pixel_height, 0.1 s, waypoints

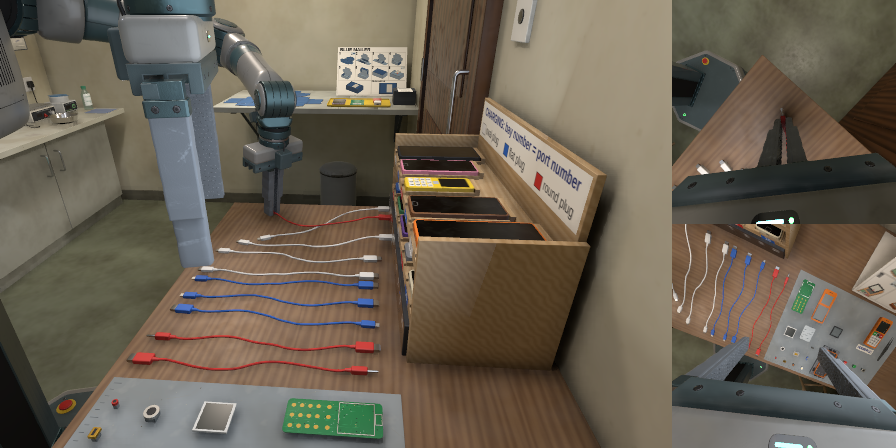R -124 163 346, 0 100 0, 18 0 -98, 128. L -152 398 873, -11 99 12, 70 0 71, 8. Camera 416, 0 45 89, 100 0 0

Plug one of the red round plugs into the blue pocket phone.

R204213253500500500500 L274199040500482500492
